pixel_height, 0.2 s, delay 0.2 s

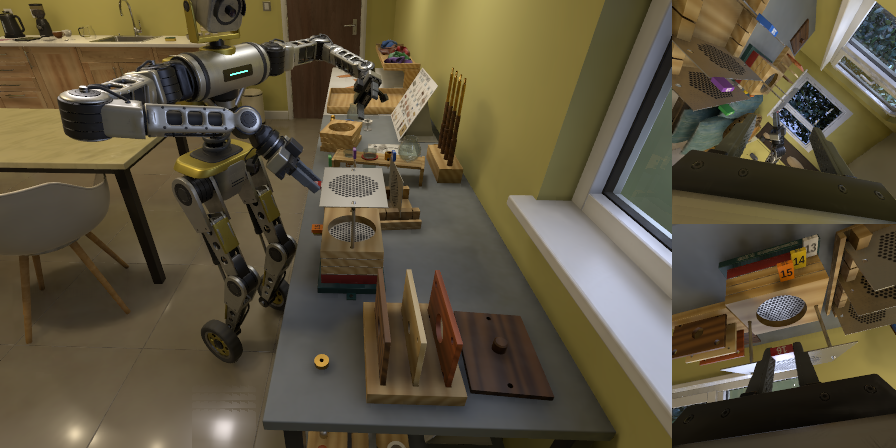R -51 405 793, 71 71 -2, 3 -1 100, 26. L 103 336 1203, -4 31 -95, 44 -85 -29, 75. Base. Camera 653, 0 55 84, 100 0 0

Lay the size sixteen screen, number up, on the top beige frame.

R315207180500500500474 L367105317 B500500500
